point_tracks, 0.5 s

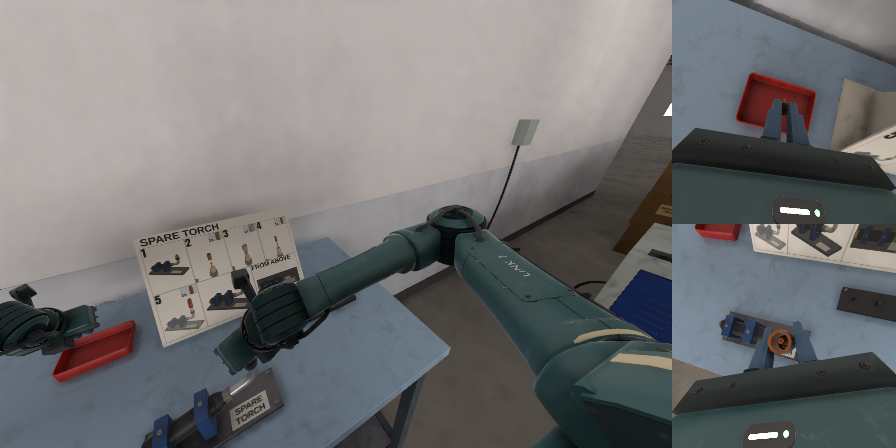R -177 228 424, -51 55 66, 55 -39 74, 26. L -604 256 533, -37 44 82, 80 -29 52, 8. Base. Camera 576, 0 -89 -46
0: (259.8, 327.8, 0.345)
1: (231.0, 353.1, 0.407)
2: (251.7, 334.0, 0.441)
10: (46.9, 327.5, 0.435)
11: (89.3, 327.2, 0.541)
12: (72.7, 333.6, 0.526)
base: (0.000, 0.000, 0.000)

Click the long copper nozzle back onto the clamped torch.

0: (260.4, 331.8, 0.349)
1: (238.1, 351.7, 0.420)
2: (247.2, 343.2, 0.436)
10: (47.0, 327.4, 0.435)
11: (88.6, 327.5, 0.540)
12: (73.6, 333.2, 0.527)
